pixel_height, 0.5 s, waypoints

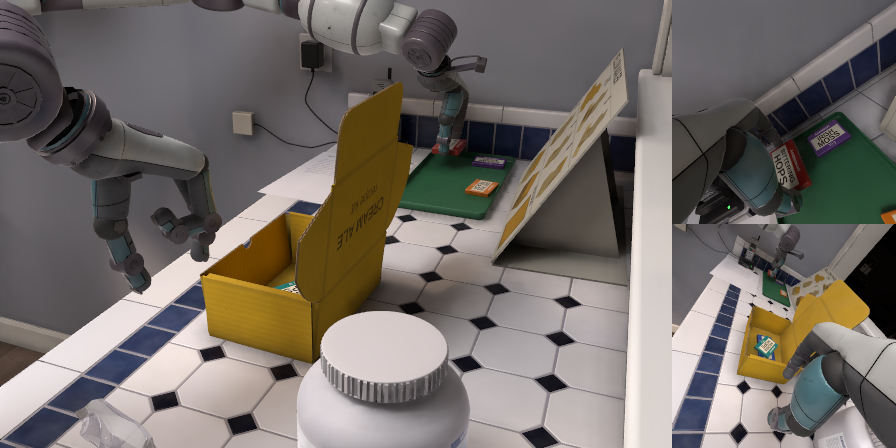R -168 308 607, 6 100 6, 70 -8 71, 31, tips 21 22 154, 22 93 154, 9 54 93. L 236 415 1359, 1 100 1, -40 2 -92, 45, tips 22 -15 153, 21 -108 155, 9 -54 88. Base. Camera 474, 0 41 91, 100 0 0

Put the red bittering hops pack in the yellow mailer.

R169258166t500500500i500500500m500500500 L446128092499508500486t501487499i501512500m500500493 B500500500
